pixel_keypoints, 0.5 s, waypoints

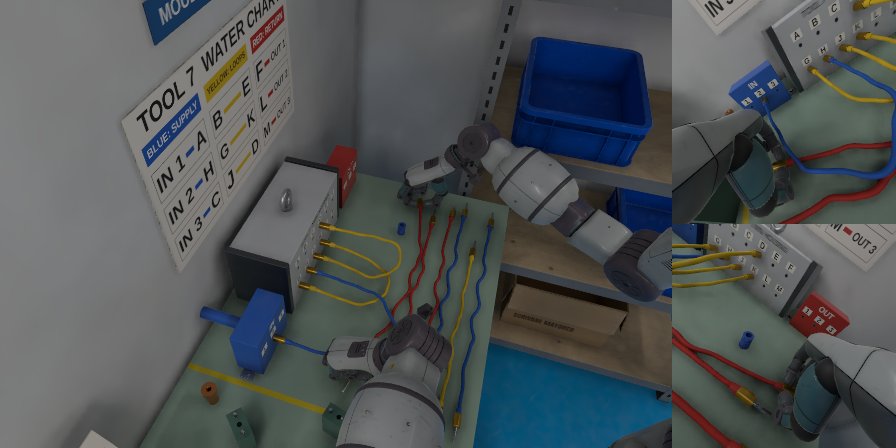R 227 -50 1357, 0 68 73, -98 -13 13, 2, tips 24 41 133, 27 72 135, 9 55 79. L 32 314 1014, 1 68 73, 96 21 -20, 3, tips 24 -41 133, 27 -72 135, 9 -56 79. Base. Camera 961, 0 -68 -73

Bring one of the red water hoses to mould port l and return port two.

R588414490585465491580463491t500504499i500496498m500499501 L516676487519724489511720488t501496499i501504498m500500500 B500500500
